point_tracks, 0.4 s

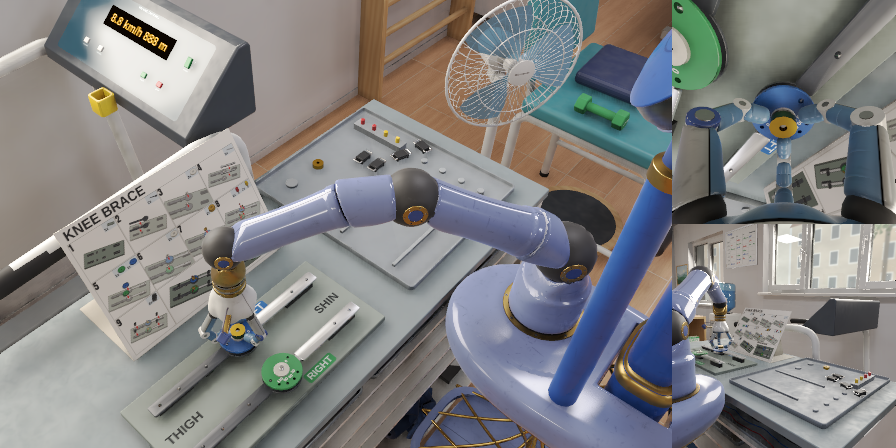R -193 215 1295, -1 69 72, -84 -40 37, 36, tips 0 -26 133, 23 13 132, -23 13 133. Base. Camera 1138, 1 -69 -72
0: (230.6, 294.9, 1.209)
1: (248.2, 339.1, 1.285)
2: (225.7, 325.9, 1.306)
3: (0.000, -0.026, 0.133)
4: (0.023, 0.013, 0.132)
5: (-0.023, 0.013, 0.133)
base: (0.000, 0.000, 0.000)

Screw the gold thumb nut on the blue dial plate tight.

0: (230.4, 295.0, 1.209)
1: (245.5, 337.7, 1.287)
2: (227.9, 327.4, 1.304)
3: (0.000, -0.021, 0.133)
4: (0.017, 0.010, 0.132)
5: (-0.016, 0.009, 0.133)
